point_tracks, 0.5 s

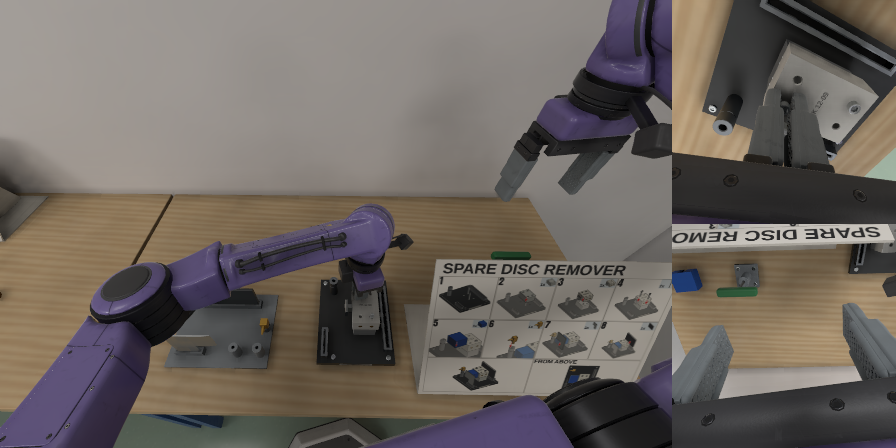R 297 -56 410, 0 65 76, -99 11 -9, 94. L 52 147 613, 0 65 76, 25 73 -63, 9. Base. Camera 658, 0 -65 -76
0: (595.7, 105.7, 0.319)
1: (573.0, 181.3, 0.416)
2: (501.3, 188.7, 0.405)
10: (363.3, 259.6, 0.522)
11: (360.9, 295.8, 0.604)
12: (356.9, 284.2, 0.622)
base: (0.000, 0.000, 0.000)

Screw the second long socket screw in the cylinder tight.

0: (595.8, 105.8, 0.319)
1: (573.1, 181.4, 0.416)
2: (501.4, 188.8, 0.405)
10: (363.8, 259.2, 0.522)
11: (361.8, 296.7, 0.602)
12: (357.0, 282.9, 0.623)
